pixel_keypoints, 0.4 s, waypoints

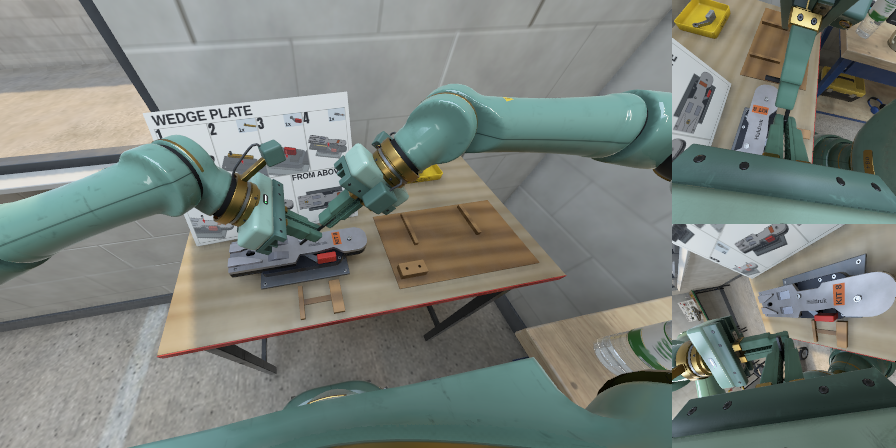R -12 -10 377, -69 54 47, 69 33 64, 4. L -40 14 389, 69 33 64, 19 77 -61, 4. Base. Head -10 52. Camera 479, 0 -62 -79

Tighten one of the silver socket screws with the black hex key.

R549420499489486505497491496 L408469488475526474472495509 B500500500 E500499
